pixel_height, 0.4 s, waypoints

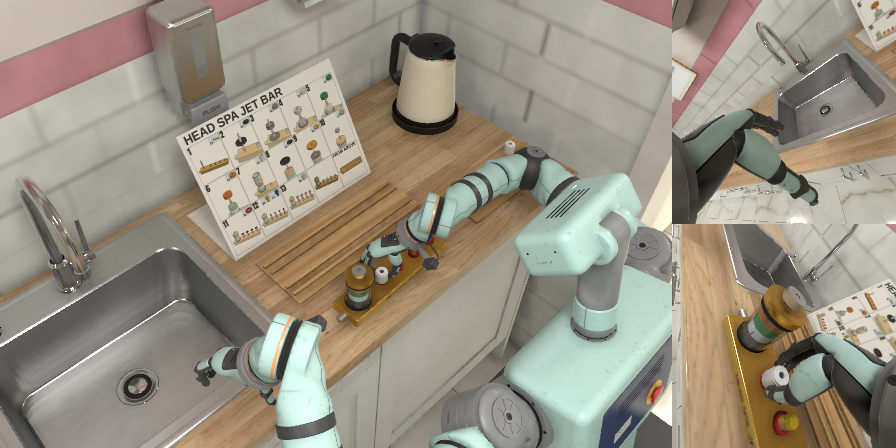R 83 1066 854, 0 100 0, -98 0 18, 25, tips 12 20 104, 20 57 105, 5 58 105. L -148 846 470, -1 100 0, 93 1 -38, 81, tips 13 10 103, 18 -89 104, 3 -90 105. Base. Camera 1118, -1 73 68, 100 1 0

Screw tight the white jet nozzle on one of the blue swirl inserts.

R380273051499498500480t502514496i499493498m500494498 L238387272 B500500500
